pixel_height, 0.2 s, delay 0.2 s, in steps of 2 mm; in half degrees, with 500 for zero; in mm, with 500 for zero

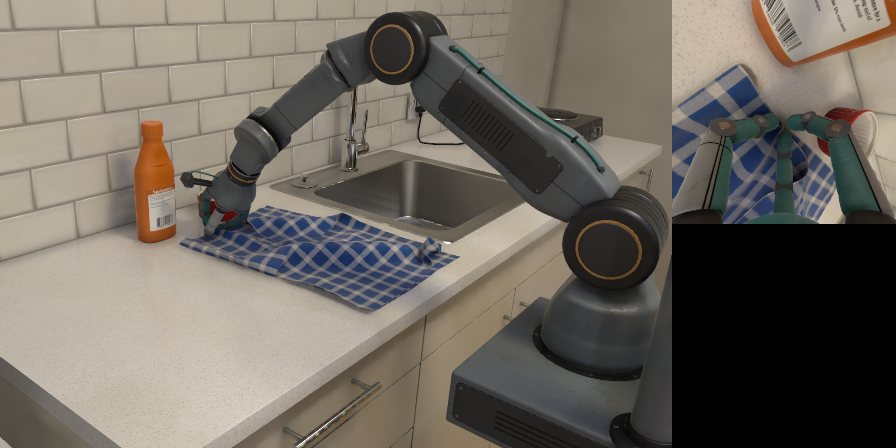R -220 485 1213, -42 84 34, 21 -28 94, 12, tips 0 -15 143, 11 7 143, -12 7 143. Camera 1412, 2 36 93, 100 -5 0

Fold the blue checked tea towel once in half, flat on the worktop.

R213225463500500500537t500481504i517510503m482510503
